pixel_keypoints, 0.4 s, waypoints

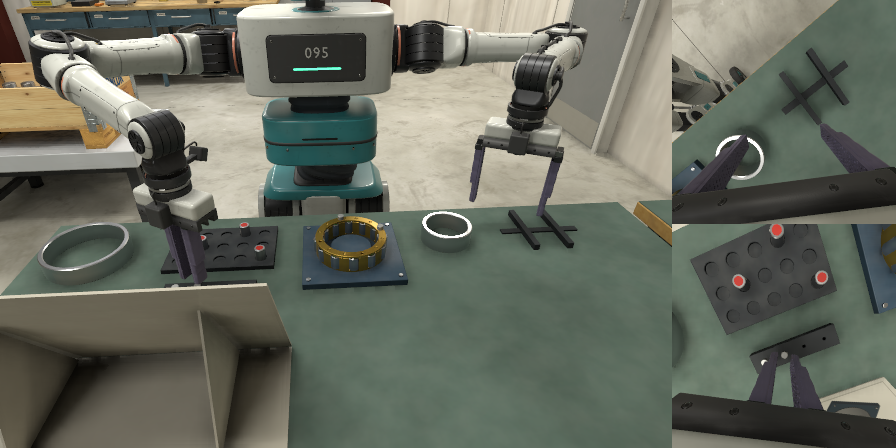R -255 87 764, 2 84 55, 89 23 -39, 22. L 353 -47 888, 2 84 54, 89 24 -39, 122. Base. Camera 1405, -2 -84 -55

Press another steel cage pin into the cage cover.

R344497512350575510368585511 L680384500
